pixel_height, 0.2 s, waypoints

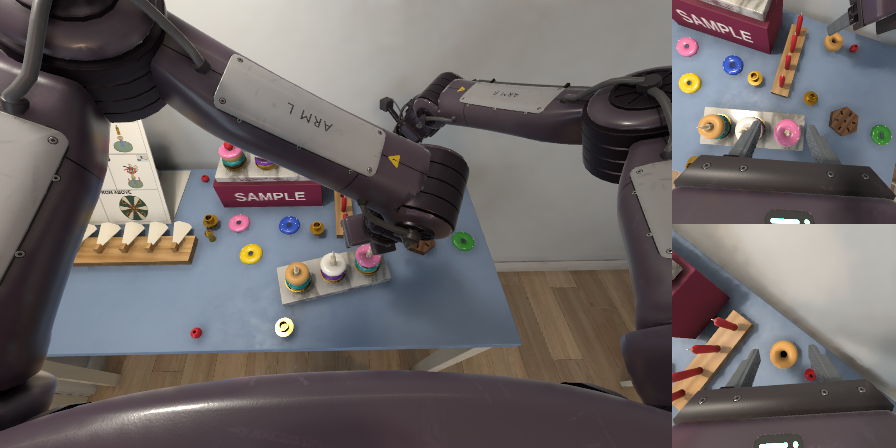R 120 562 575, -30 91 30, 71 0 70, 68. L 58 481 297, -10 90 41, 97 0 25, 64. Base. Head -2 56. Camera 632, 0 83 55, 100 0 0

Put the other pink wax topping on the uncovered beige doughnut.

R379162070501500500500 L346223165500499500500 B500500500
